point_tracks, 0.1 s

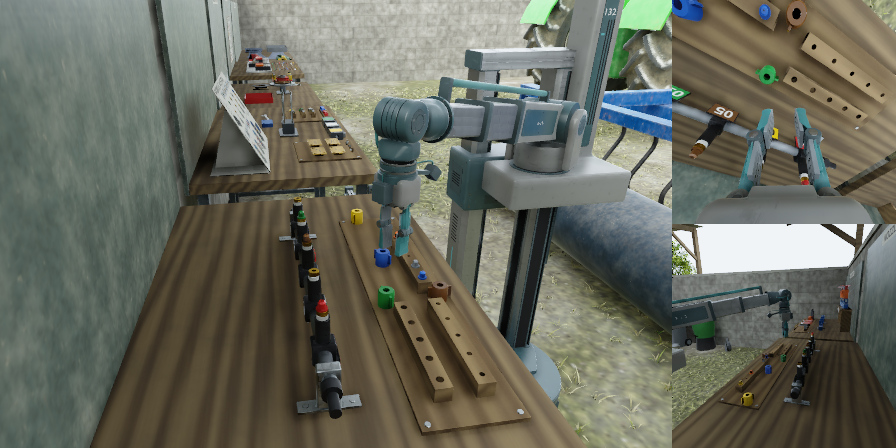R 106 36 875, 0 92 40, 65 31 -70, 27. Camera 568, -1 -91 -41
0: (396.1, 180.5, 0.827)
1: (383.3, 238.1, 0.892)
2: (402.1, 246.7, 0.859)

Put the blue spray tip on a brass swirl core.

0: (413.3, 182.7, 0.883)
1: (400.6, 236.3, 0.949)
2: (418.7, 244.4, 0.916)
